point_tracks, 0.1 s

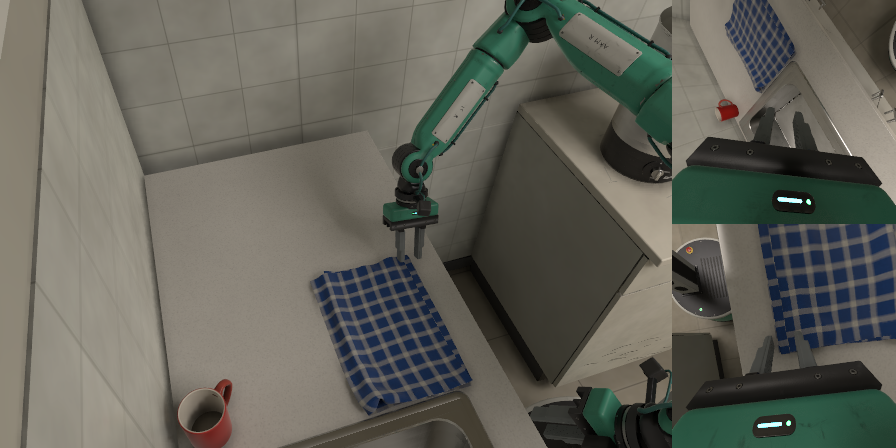R 162 66 1190, 3 92 39, -94 15 -29, 31. L 316 298 804, -56 22 80, 61 76 22, 28. Camera 973, 1 -66 -75
0: (409.9, 202.2, 1.143)
1: (418.7, 251.1, 1.197)
2: (397.9, 255.0, 1.183)
10: (625.5, 428.9, 0.709)
11: (554.4, 432.9, 0.810)
12: (537.5, 410.9, 0.799)

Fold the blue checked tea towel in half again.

0: (409.9, 202.7, 1.145)
1: (418.6, 251.5, 1.199)
2: (397.8, 255.3, 1.184)
10: (625.2, 428.8, 0.708)
11: (554.1, 432.9, 0.809)
12: (537.2, 410.9, 0.799)
